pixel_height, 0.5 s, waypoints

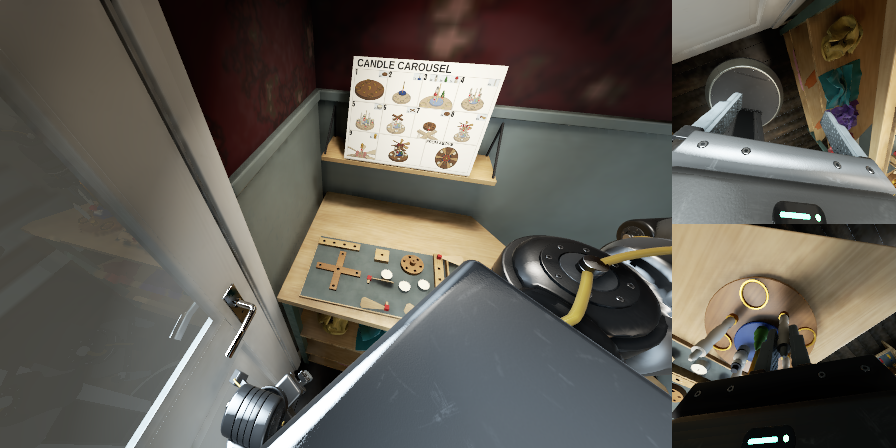R 646 649 307, 0 100 0, 67 0 -74, 16. L -111 687 91, 9 97 24, 72 -23 66, 110. Base. Head -38 47. Camera 748, 0 73 69, 100 0 0

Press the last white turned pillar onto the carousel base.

R563301100500500500514 L287397060500500500500 B500500500
